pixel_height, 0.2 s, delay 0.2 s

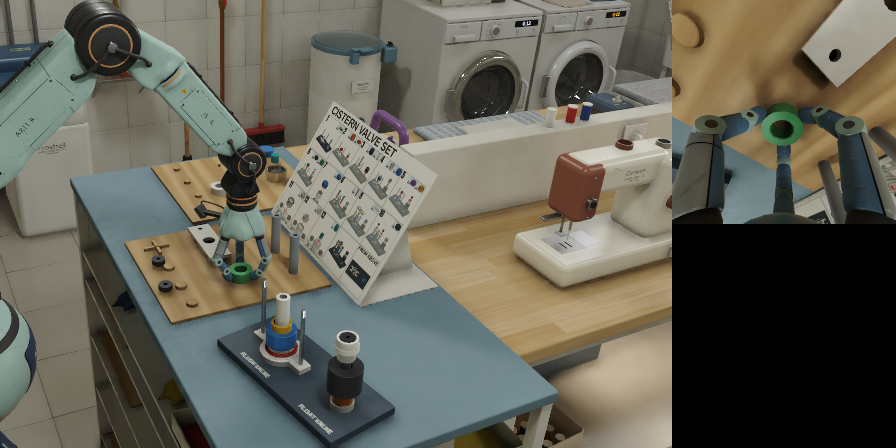R -136 875 1380, 0 100 0, 77 0 64, 41, tips 0 -31 146, 24 13 146, -24 14 146. Base. Camera 902, 3 48 88, 100 -6 0

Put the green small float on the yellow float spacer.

R241256057500500500485t500512496i483491493m518490492 B500500500
